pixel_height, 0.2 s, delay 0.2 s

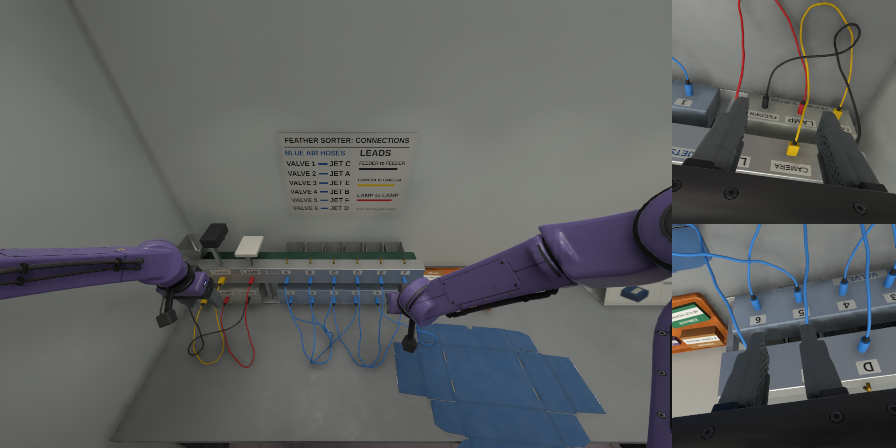R 176 573 361, 1 86 51, -100 1 0, 30. L -349 530 342, 0 98 20, -100 0 0, 60. Base. Head 0 38. Camera 787, 0 62 79, 100 0 0

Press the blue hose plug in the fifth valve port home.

R403314168527500501498 L204300257500500500500 B500500500 E500500
